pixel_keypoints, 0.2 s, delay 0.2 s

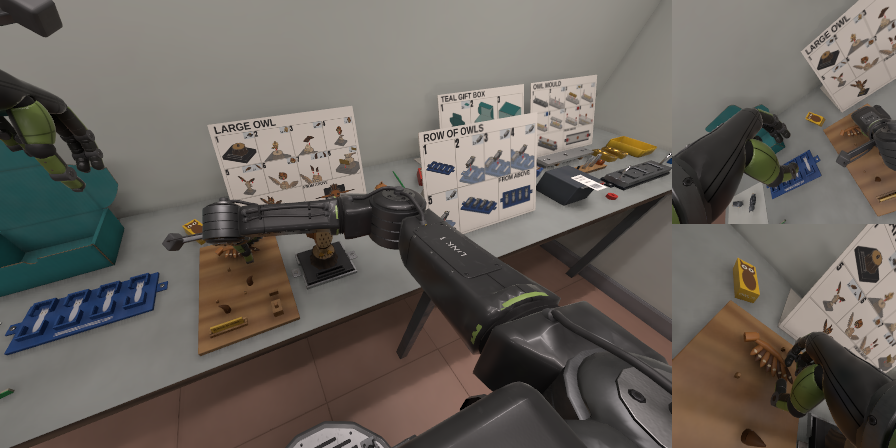R -217 71 622, 9 70 71, -28 -67 69, 11, tips 18 28 106, 18 64 107, 6 45 63, -10 43 56, -22 41 51. L -351 -73 333, -1 75 67, 39 61 -68, 40, tips 15 -20 124, 24 -75 125, 7 -75 125, -10 -40 66, -21 -39 59. Base. Camera 505, 0 -74 -68

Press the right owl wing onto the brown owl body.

R382480367407525429405515410t500506498i500495499m500500501r500500500l500500500 L209209514264387491273369479t500495500i500504500m500504500r500499500l501500500 B500500500
